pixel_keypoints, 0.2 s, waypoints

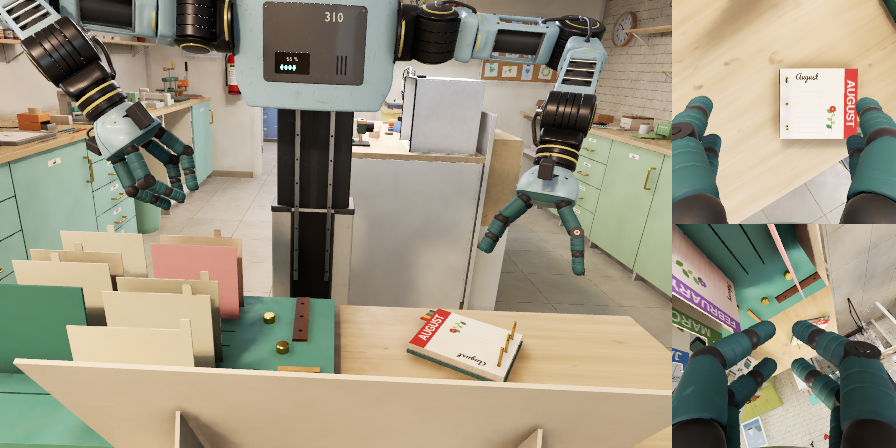R -228 -46 657, 54 77 34, 38 -58 72, 12, tips 19 -14 131, 19 14 131, -19 14 131, -19 -14 131. L 294 46 691, -27 96 -4, -84 -21 50, 112, tips 18 66 131, 19 -66 131, -19 -66 131, -19 66 131. Base. Camera 441, 4 -94 -33

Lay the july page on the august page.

R218336456256468461274452476t500500500i500500500m500500500r500500500 L713430500650528500742560500t500500500i500500500m500500500r500500500 B500501500
